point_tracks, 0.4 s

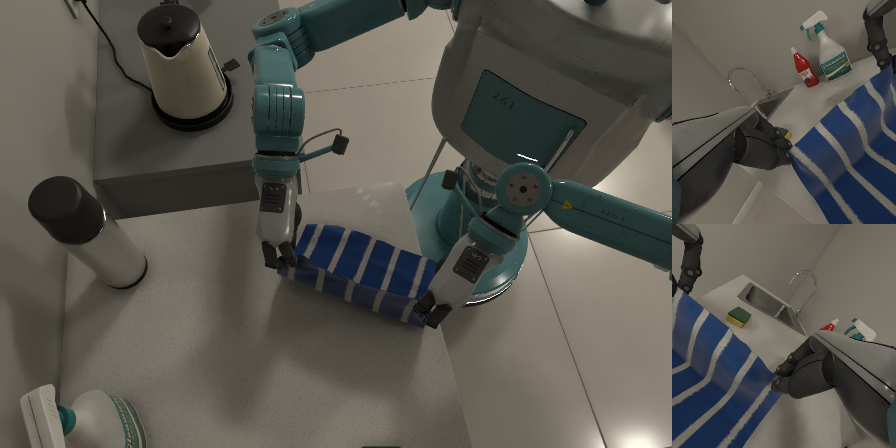R -72 53 767, 7 65 76, -20 75 -63, 0, tips 15 40 125, 21 48 125, 4 47 125. L 130 122 740, -26 55 79, 45 -66 60, 0, tips 12 -47 124, 22 -50 125, 3 -50 126. Camera 1749, 3 -43 -90
0: (275.4, 204.4, 0.676)
1: (289.5, 252.8, 0.773)
2: (286.1, 263.3, 0.761)
3: (0.015, 0.040, 0.125)
4: (0.021, 0.048, 0.125)
5: (0.004, 0.047, 0.125)
10: (461.2, 267.1, 0.645)
11: (425.8, 301.2, 0.746)
12: (421.1, 311.5, 0.734)
13: (0.012, -0.047, 0.124)
14: (0.022, -0.050, 0.125)
15: (0.003, -0.050, 0.126)

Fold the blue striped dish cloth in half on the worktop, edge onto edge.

0: (261.2, 260.2, 0.695)
1: (277.9, 296.0, 0.797)
2: (274.4, 307.3, 0.785)
3: (0.021, 0.081, 0.101)
4: (0.017, 0.021, 0.109)
5: (0.006, 0.033, 0.117)
10: (439.4, 323.6, 0.663)
11: (409.7, 344.6, 0.769)
12: (404.7, 355.7, 0.758)
13: (0.021, -0.083, 0.101)
14: (0.018, -0.022, 0.109)
15: (0.005, -0.037, 0.117)
